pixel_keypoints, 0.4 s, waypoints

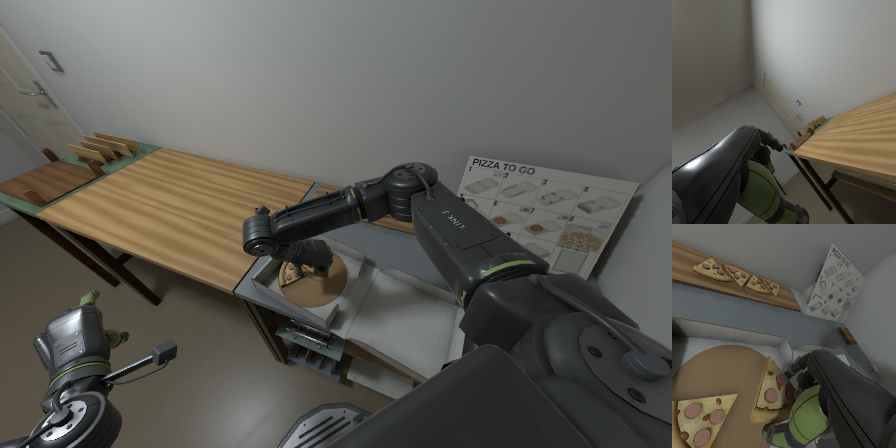R -56 120 625, 0 71 71, 91 -30 30, 43, tips 15 7 124, 15 87 125, 6 44 67, -10 41 60, -22 40 55. L -441 178 448, -46 12 88, 46 88 12, 57, tips 15 2 125, 15 -96 126, 6 -44 74, -10 -40 66, -21 -39 60. Base. Head -26 45. Camera 1446, 0 -71 -71

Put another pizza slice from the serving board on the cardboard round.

R457553507454598508471587504t500505500i501496500m500500500r500500500l500500500 L241663500283659499262613501t500500500i500500500m500500500r500501500l500500499 B501500500 E500500
